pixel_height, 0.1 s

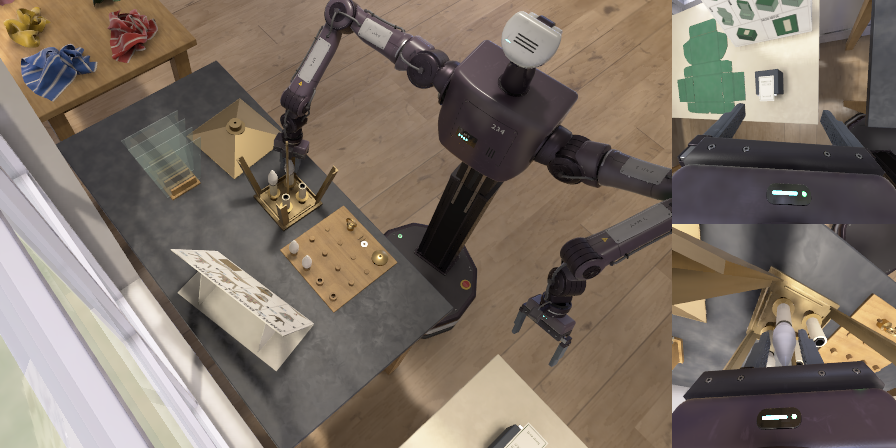R -55 1587 1079, -6 98 -19, 95 0 -31, 40. L 589 1327 391, -10 88 -46, -52 35 78, 110. Base. Camera 1725, 6 88 48, 100 -7 0

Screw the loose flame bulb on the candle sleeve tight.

R289166137500455500500 L534344398500500500500 B500500500
